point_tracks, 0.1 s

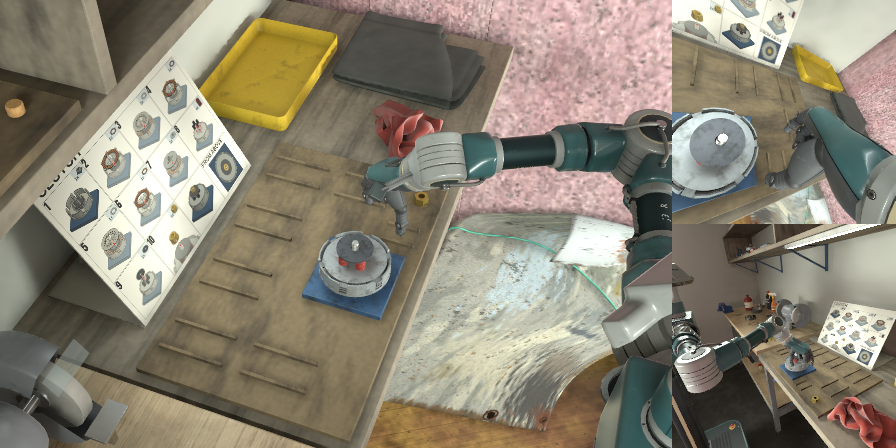R 83 -19 1361, 0 68 73, -57 -60 56, 49, tips 15 3 125, 15 90 126, 6 43 72, -10 41 63, -22 40 56. Base. Camera 1084, 0 -68 -73
0: (386.4, 160.5, 1.274)
1: (395.4, 224.2, 1.342)
2: (371.2, 200.5, 1.381)
3: (0.015, 0.003, 0.125)
4: (0.015, 0.090, 0.126)
5: (0.006, 0.043, 0.072)
6: (-0.010, 0.041, 0.063)
7: (-0.022, 0.040, 0.056)
base: (0.000, 0.000, 0.000)

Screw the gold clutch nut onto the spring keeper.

0: (402.6, 148.1, 1.315)
1: (411.7, 210.3, 1.383)
2: (386.8, 188.1, 1.422)
4: (0.015, 0.091, 0.126)
5: (0.006, 0.044, 0.074)
6: (-0.010, 0.041, 0.064)
7: (-0.022, 0.040, 0.058)
